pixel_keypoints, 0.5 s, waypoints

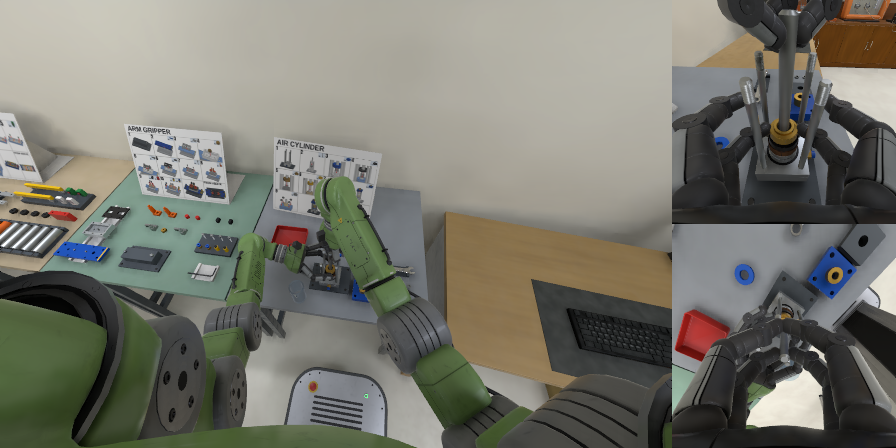R -1 85 743, 0 59 81, 46 72 -52, 0, tips 18 -6 144, 18 5 143, -18 11 145, -18 -11 145. L -19 139 806, 96 26 13, -14 80 -58, 74, tips 18 45 147, 18 -45 147, -18 -22 146, -18 22 147. Base. Camera 836, 0 -59 -81

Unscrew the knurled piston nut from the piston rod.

R499514485500543487497551486t500512493i500481489m500474486r500526486 L458548500491583496495541503t500500500i500500500m500509497r500492498 B500500500
